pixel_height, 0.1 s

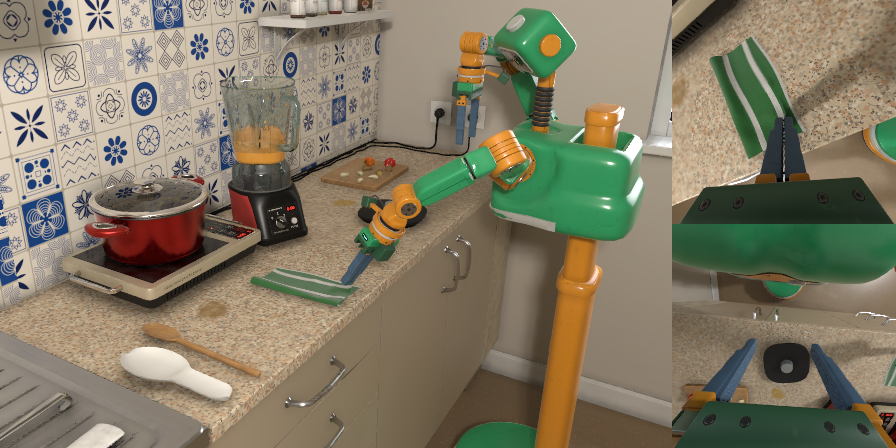R 333 392 1586, 0 100 0, -51 0 -86, 80. L 32 615 1220, -48 85 21, 75 26 61, 1. Camera 640, 0 37 93, 100 -1 0

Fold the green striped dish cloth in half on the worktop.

R465135248500500500500 L348278025500500500499
